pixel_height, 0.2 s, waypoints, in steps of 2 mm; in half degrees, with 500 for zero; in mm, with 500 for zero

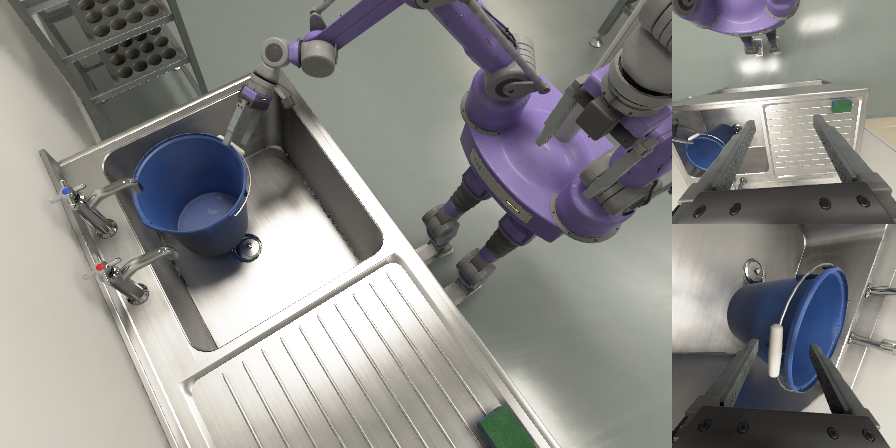R -237 1020 676, -46 64 -62, -38 -77 -51, 70. L 308 522 317, 0 100 0, 53 0 -85, 80. Camera 1901, 1 92 40, 100 -2 0

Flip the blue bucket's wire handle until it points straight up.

R232146436500499500500 L568161689
